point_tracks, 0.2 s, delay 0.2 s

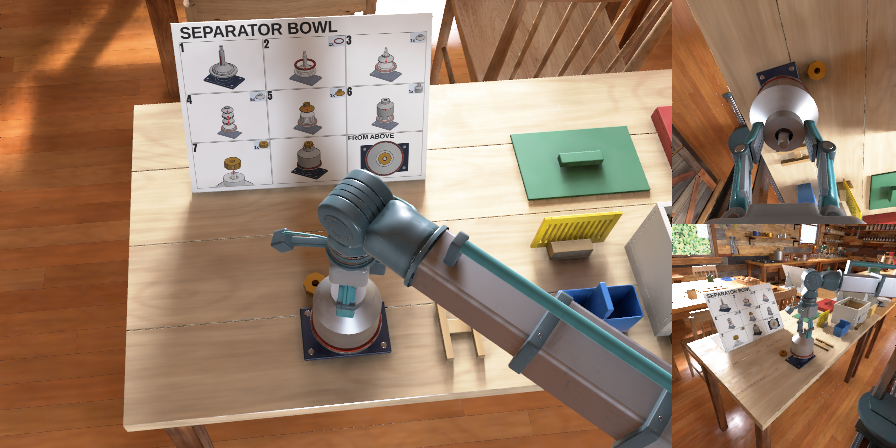R 17 96 1090, -3 51 86, 13 -85 50, 49. Camera 1942, 2 -50 -86
0: (350.8, 250.2, 0.986)
1: (344.2, 311.5, 1.072)
2: (349.8, 268.3, 1.107)

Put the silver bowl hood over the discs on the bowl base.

0: (351.5, 250.2, 0.987)
1: (344.3, 316.3, 1.069)
2: (351.1, 263.8, 1.111)
